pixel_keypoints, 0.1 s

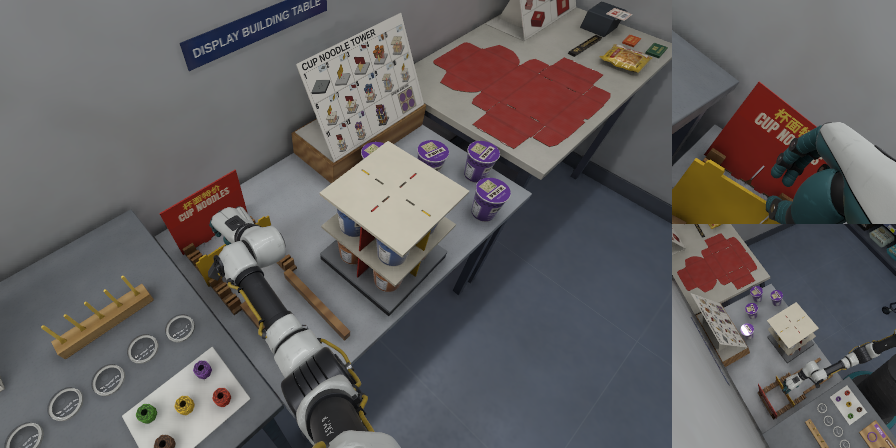R -270 31 988, -27 30 91, -61 -79 8, 17, tips 15 31 124, 23 63 125, 6 62 125, -10 40 66, -22 39 60. Base. Camera 975, 0 -60 -80

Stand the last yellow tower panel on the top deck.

R391502519396534516386513517t500500500i501500500m500500500r500500500l501500500 B500500500
